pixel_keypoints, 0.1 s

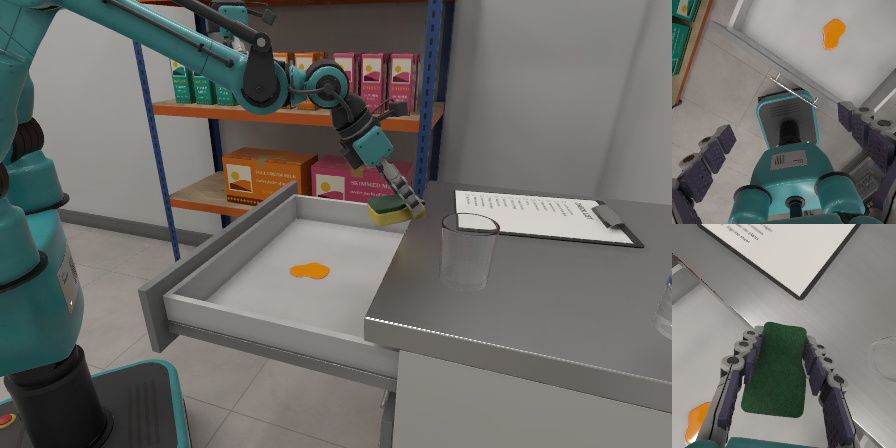R 133 -45 754, 58 68 44, 21 40 -89, 46. L -211 -282 879, 0 91 42, 43 38 -82, 116. Camera 1206, 0 -91 -42

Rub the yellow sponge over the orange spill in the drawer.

R508401530532460537548477551 L395210500
